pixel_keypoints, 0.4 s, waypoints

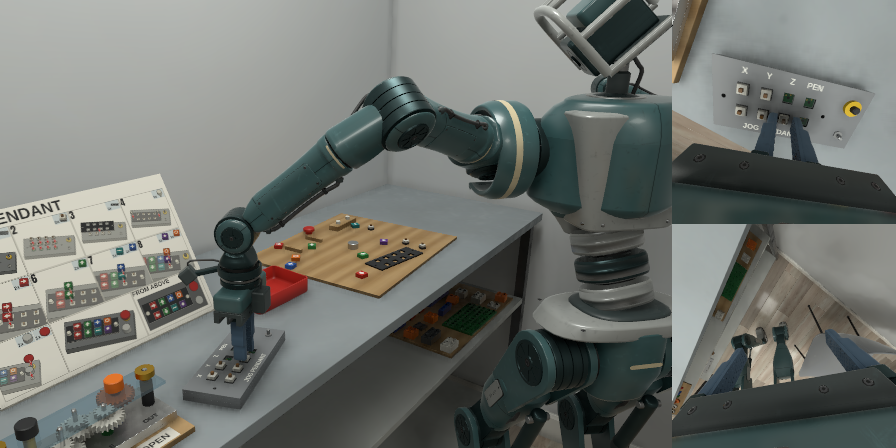R 661 -136 1455, 0 95 33, 98 -6 17, 110. L -153 207 946, -1 94 33, 24 -32 92, 20. Base. Camera 549, 0 -95 -33

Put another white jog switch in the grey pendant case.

R762349500 L416551537425636539414657532 B500500500
